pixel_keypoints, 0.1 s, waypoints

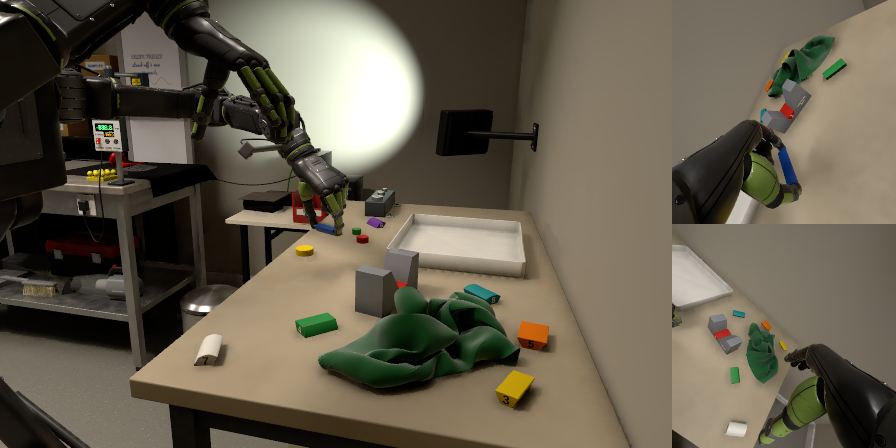R -120 -116 629, 0 97 26, 99 5 -16, 96, tips 15 -12 123, 21 106 124, 4 106 125, -13 107 122, -28 104 102. L -19 4 956, 15 91 39, -70 -18 69, 33, tips 15 -13 124, 15 -79 125, 6 -43 67, -10 -40 59, -21 -39 54. Base. Camera 346, 0 -97 -26

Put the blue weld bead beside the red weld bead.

R401213499363361500449364500 L488391465491481463506486471t501485498i502515498m500500498r500499498l500499499
